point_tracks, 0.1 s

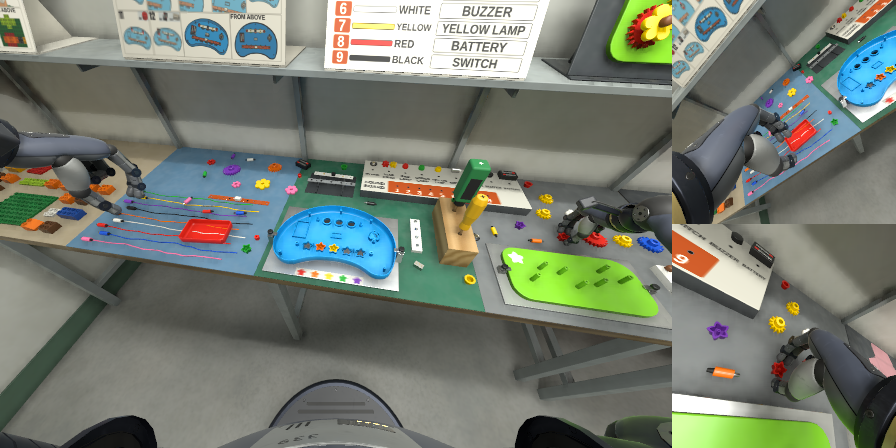R 655 33 656, 0 66 75, 40 -69 60, 28, tips 15 25 124, 24 69 125, 6 68 125, -10 40 66, -21 39 59. L -360 -43 391, 0 66 75, -24 73 -64, 25, tips 16 -26 125, 24 -67 125, 7 -67 126, -10 -40 66, -21 -39 60. Base. Head 0 49. Camera 535, 0 -66 -75
0: (602.7, 204.1, 0.565)
1: (567.7, 240.8, 0.641)
2: (564.3, 228.6, 0.670)
3: (0.015, 0.025, 0.124)
4: (0.024, 0.069, 0.125)
5: (0.006, 0.068, 0.125)
6: (-0.010, 0.040, 0.066)
7: (-0.021, 0.039, 0.059)
10: (58.5, 129.1, 0.300)
11: (110.8, 206.8, 0.376)
12: (133.1, 189.0, 0.405)
13: (0.016, -0.026, 0.125)
14: (0.024, -0.067, 0.125)
15: (0.007, -0.067, 0.126)
16: (-0.010, -0.040, 0.066)
17: (-0.021, -0.039, 0.060)
base: (0.000, 0.000, 0.000)
head: (0.000, 0.851)

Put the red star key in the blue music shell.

0: (602.8, 204.1, 0.565)
1: (567.4, 239.5, 0.644)
2: (564.7, 229.8, 0.667)
3: (0.015, 0.030, 0.124)
4: (0.024, 0.064, 0.125)
5: (0.006, 0.063, 0.125)
10: (58.4, 129.2, 0.300)
11: (110.7, 206.8, 0.376)
12: (133.1, 189.0, 0.405)
13: (0.016, -0.025, 0.125)
15: (0.007, -0.066, 0.126)
17: (-0.021, -0.039, 0.059)
head: (0.002, 0.848)
